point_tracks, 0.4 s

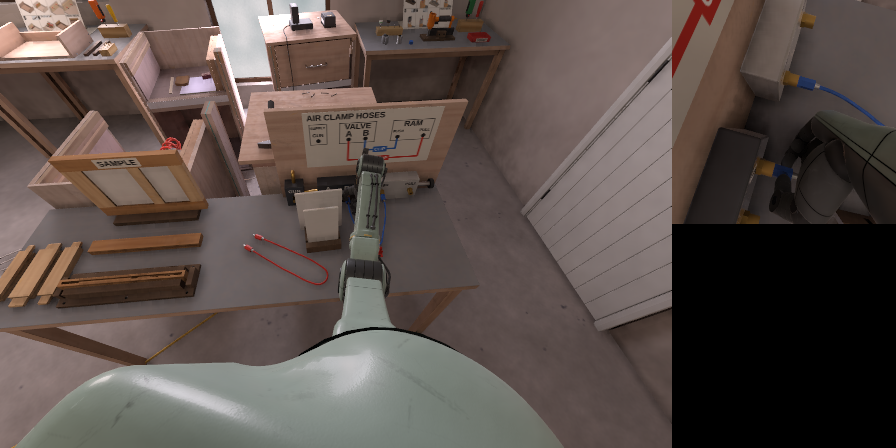R 39 -80 1008, -66 17 73, 71 47 53, 3, tips 22 39 128, 25 67 130, 8 54 76, -14 52 67. Base. Head 28 53. Camera 1601, 0 -60 -80
0: (369.5, 193.7, 0.920)
1: (343.4, 200.1, 1.002)
2: (347.5, 203.2, 1.014)
3: (0.022, 0.039, 0.128)
4: (0.025, 0.067, 0.130)
5: (0.008, 0.054, 0.076)
6: (-0.014, 0.052, 0.067)
base: (0.000, 0.000, 0.000)
head: (0.495, 0.930)

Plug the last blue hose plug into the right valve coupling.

0: (369.6, 193.8, 0.921)
1: (343.3, 200.2, 1.002)
2: (347.8, 203.5, 1.015)
3: (0.022, 0.038, 0.129)
4: (0.024, 0.068, 0.130)
5: (0.008, 0.054, 0.075)
base: (0.000, 0.000, -0.001)
